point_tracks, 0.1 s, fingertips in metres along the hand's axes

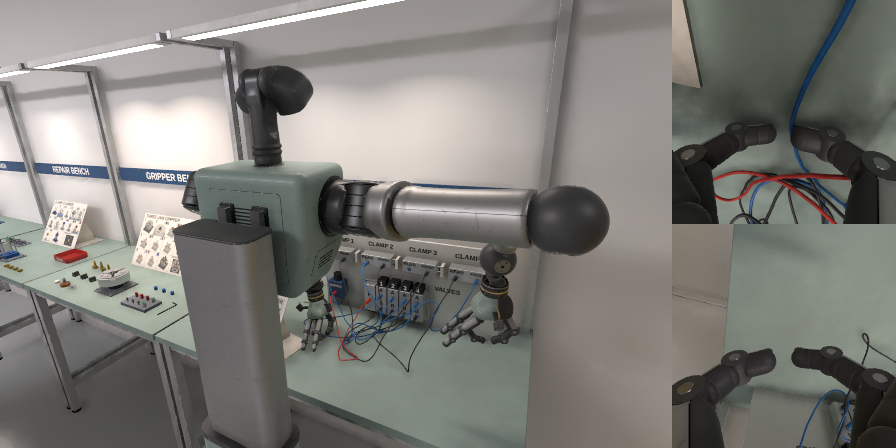R 375 293 900, 6 92 38, -99 0 16, 12, tips 0 -16 129, 23 102 129, 0 14 131, -23 103 129. L -36 411 1323, 23 97 12, 54 -23 81, 10, tips 0 14 128, 23 -103 129, 0 -14 131, -23 -103 129. Base. Camera 793, -5 -95 -31
0: (491.6, 300.8, 0.855)
1: (493.4, 342.0, 0.898)
2: (480.0, 341.3, 0.903)
3 thumb: (0.000, -0.016, 0.129)
4 index: (0.023, 0.102, 0.129)
5 middle: (0.000, 0.014, 0.131)
6 ring: (-0.023, 0.103, 0.129)
10: (317.3, 305.0, 1.309)
11: (327.3, 334.0, 1.335)
12: (322.7, 338.0, 1.310)
13 thumb: (0.000, 0.014, 0.128)
14 index: (0.023, -0.103, 0.129)
15 middle: (0.000, -0.014, 0.131)
16 ring: (-0.023, -0.103, 0.129)
base: (0.000, 0.000, 0.000)

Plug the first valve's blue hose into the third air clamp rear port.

0: (491.6, 300.8, 0.855)
1: (493.4, 342.0, 0.898)
2: (480.1, 341.4, 0.903)
3 thumb: (0.000, -0.015, 0.129)
4 index: (0.023, 0.102, 0.130)
5 middle: (0.000, 0.014, 0.130)
10: (317.0, 306.8, 1.309)
11: (327.0, 335.8, 1.336)
12: (322.3, 339.9, 1.311)
13 thumb: (0.000, 0.015, 0.129)
